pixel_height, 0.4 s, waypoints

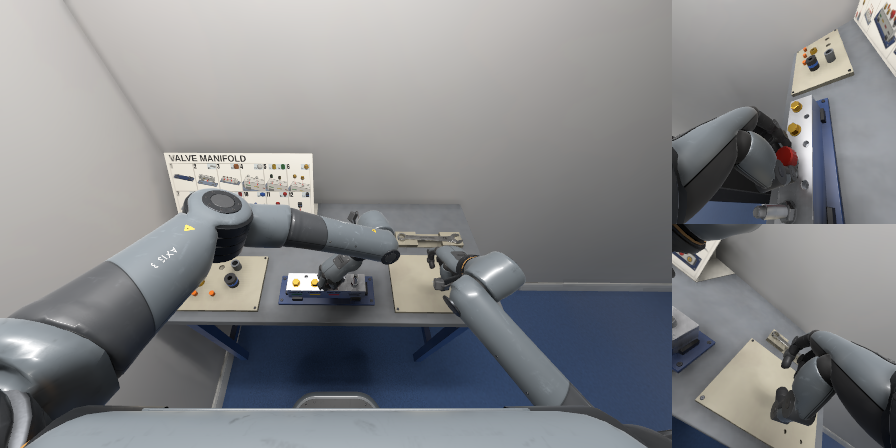R 270 606 307, 0 100 -1, -1 1 100, 16, tips 17 24 107, 26 69 109, 6 44 75, -13 40 66. L -6 670 325, 0 100 0, 87 0 50, 28, tips 17 -24 123, 25 -68 125, 6 -69 124, -14 -43 57. Base. Head 0 52. Camera 753, 0 78 62, 100 0 0

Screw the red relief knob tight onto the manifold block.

R436274147500500500501t500500500i500500500m500500499r500500500 L333278084500497500508t500504500i500495500m500496500r500500500 B500500500 E500500
